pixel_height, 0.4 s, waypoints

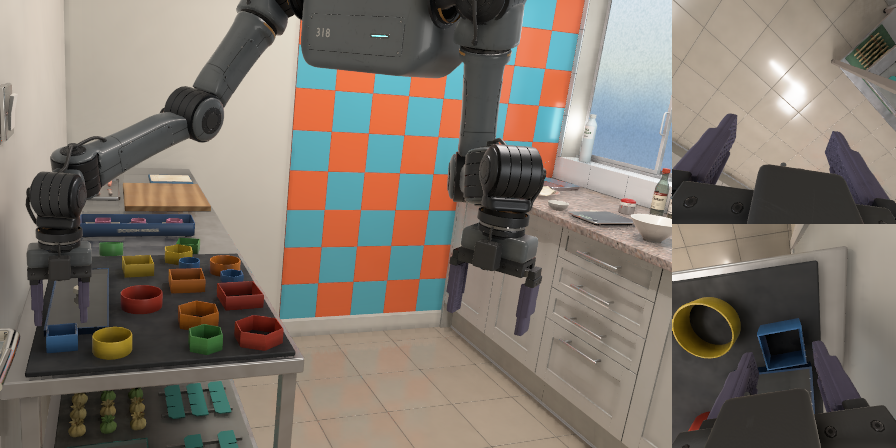R -424 458 964, 0 100 -1, -92 0 -38, 58. L 249 334 826, 0 100 0, -79 0 61, 94. Base. Camera 524, 2 26 97, 100 -9 0

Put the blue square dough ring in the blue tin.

R062329039500500500500 L486312190 B500500500
